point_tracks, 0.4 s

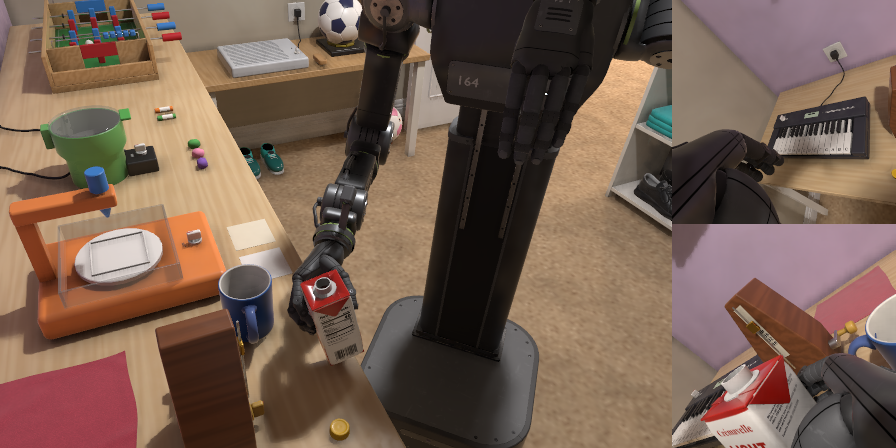R -6 119 725, 40 68 -61, -91 36 -20, 49, tips 12 10 105, 18 72 105, 3 72 105, -11 72 102, -23 73 92. L 176 -95 512, -1 80 61, 38 -56 74, 81, tips 13 10 103, 18 -89 104, 3 -90 105, -11 -90 102, -24 -88 86. Camera 644, 1 -80 -60
0: (299.1, 247.8, 0.798)
1: (353.6, 300.3, 0.732)
2: (307.2, 320.2, 0.718)
3: (0.012, 0.010, 0.105)
4: (0.018, 0.072, 0.105)
5: (0.003, 0.072, 0.105)
6: (-0.011, 0.072, 0.102)
7: (-0.023, 0.073, 0.092)
10: (548.6, -6.3, 0.440)
11: (522.9, 104.5, 0.550)
12: (510.0, 148.5, 0.475)
13: (0.013, 0.010, 0.103)
14: (0.018, -0.089, 0.104)
15: (0.003, -0.090, 0.105)
16: (-0.011, -0.090, 0.102)
17: (-0.024, -0.088, 0.086)

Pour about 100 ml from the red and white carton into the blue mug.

0: (297.8, 221.7, 0.855)
1: (345.9, 263.8, 0.781)
2: (315.9, 285.5, 0.783)
3: (0.016, 0.041, 0.097)
4: (0.018, 0.052, 0.102)
5: (0.003, 0.060, 0.103)
6: (-0.010, 0.068, 0.102)
7: (-0.023, 0.072, 0.092)
10: (548.2, -6.2, 0.440)
11: (522.6, 104.8, 0.550)
12: (509.7, 148.6, 0.475)
